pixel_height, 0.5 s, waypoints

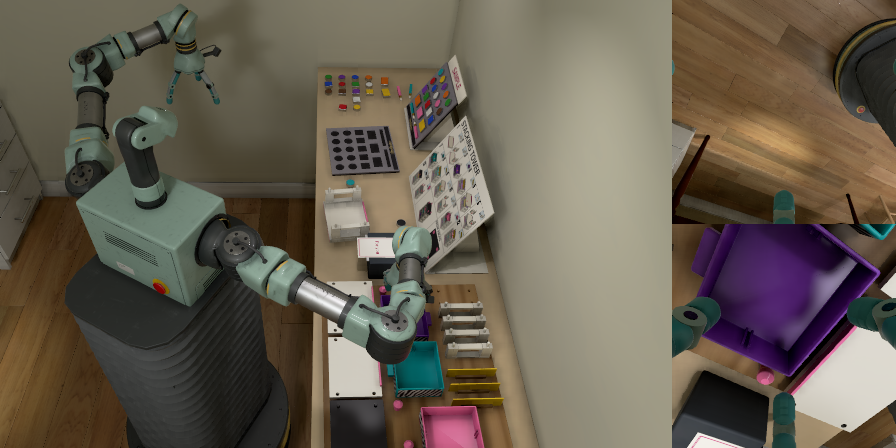R 200 1282 898, 0 100 1, -100 0 -7, 91, tips 0 -54 147, 46 27 147, -46 27 146. L -415 1082 1533, 0 100 0, 88 0 -48, 142, tips 0 82 147, 71 -41 147, -71 -41 147. Base. Camera 1391, 2 74 67, 100 -2 0

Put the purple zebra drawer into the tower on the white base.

R400306093499502500501t500500500i500500500m501499500 L194091308 B500500500
